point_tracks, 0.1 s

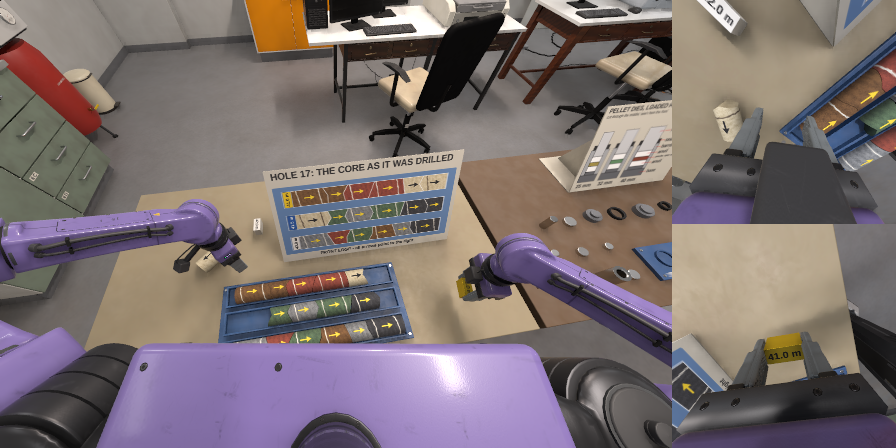R 354 170 602, 0 51 86, -7 86 -51, 46. L -289 101 645, 1 52 86, 67 63 -39, 58. Base. Head 0 59. Camera 697, 0 -52 -86
0: (494.0, 272.0, 0.499)
1: (464.0, 274.4, 0.619)
2: (469.7, 299.2, 0.585)
10: (214.9, 239.2, 0.542)
11: (241.5, 267.7, 0.630)
12: (227.9, 249.0, 0.660)
base: (0.000, 0.000, 0.000)
head: (0.002, 1.029)

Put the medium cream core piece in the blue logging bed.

0: (494.0, 271.8, 0.499)
1: (464.6, 276.4, 0.616)
2: (469.2, 296.7, 0.588)
10: (189.9, 233.9, 0.561)
11: (220.1, 261.2, 0.651)
12: (205.2, 245.2, 0.677)
